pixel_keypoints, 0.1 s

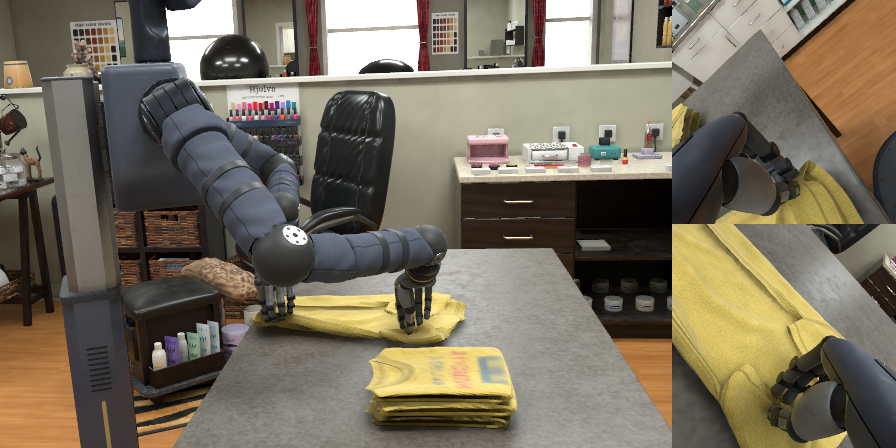R 141 200 1425, 4 96 26, -12 -25 96, 8, tips 15 35 125, 21 57 126, 4 58 125, -13 57 122, -28 60 110. L -133 182 1436, 4 98 19, 14 -20 97, 0, tips 14 -35 125, 20 -50 125, 4 -50 126, -12 -47 122, -28 -49 110. Base. Camera 543, -4 -97 -23

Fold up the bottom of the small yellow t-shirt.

R569565498571653501568647496t500505500i500495500m500495500r500494500l500494500 Lt503474490i500513494m500506497r500499500l500500500 B500500500
